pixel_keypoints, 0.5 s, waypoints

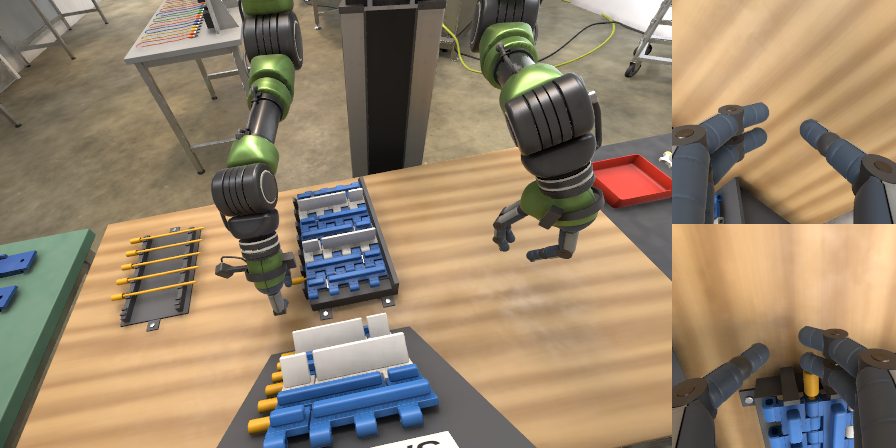R -104 133 601, 8 57 82, -17 -80 57, 23, tips 0 -21 145, 12 20 147, -12 20 146. L 314 39 521, 3 59 80, 76 50 -40, 25, tips 0 22 145, 12 -20 146, -12 -21 147. Base. Camera 576, -10 -63 -77

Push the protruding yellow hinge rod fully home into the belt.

R435556501452612504450585498t500500500i500500500m500500500 L722464500697544498668521502t500500500i500500500m500500500 B500500500
